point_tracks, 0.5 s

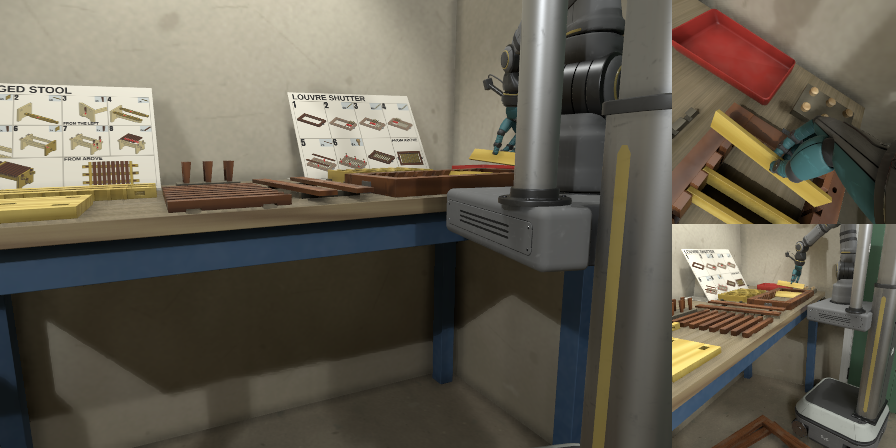R 399 -176 1084, -53 82 21, 83 44 35, 2, tips 12 32 104, 18 47 105, 3 47 105. Base. Camera 893, -2 -99 -17
0: (528.0, 108.2, 1.058)
1: (494.7, 149.0, 1.080)
2: (500.9, 153.4, 1.087)
3: (0.012, 0.032, 0.104)
4: (0.018, 0.047, 0.105)
5: (0.003, 0.047, 0.105)
base: (0.000, 0.000, 0.000)

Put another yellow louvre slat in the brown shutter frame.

0: (535.0, 113.4, 1.046)
1: (500.0, 153.3, 1.065)
2: (505.5, 157.8, 1.072)
3: (0.013, 0.040, 0.101)
4: (0.017, 0.041, 0.103)
5: (0.004, 0.043, 0.103)
